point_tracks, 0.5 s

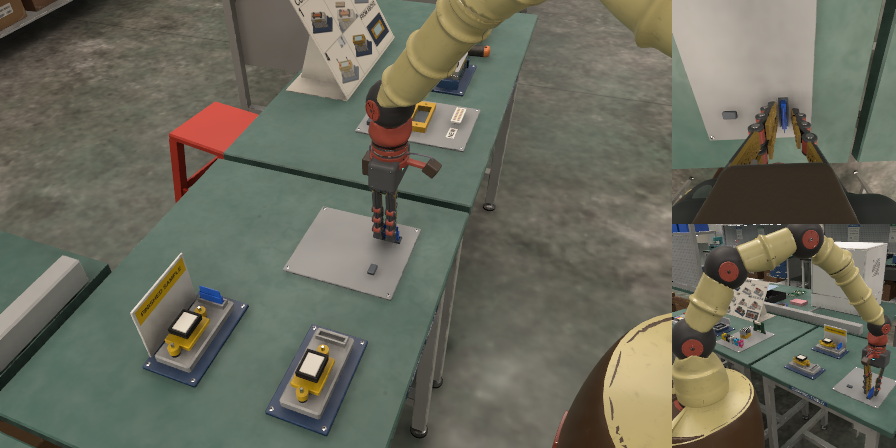R 102 4 1112, 4 74 67, 38 -64 67, 23. Camera 792, -4 -74 -67
0: (387.8, 177.2, 1.031)
1: (383.2, 232.1, 1.097)
2: (390.0, 218.4, 1.126)

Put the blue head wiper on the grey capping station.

0: (388.0, 178.0, 1.031)
1: (385.2, 229.1, 1.105)
2: (388.4, 222.7, 1.119)
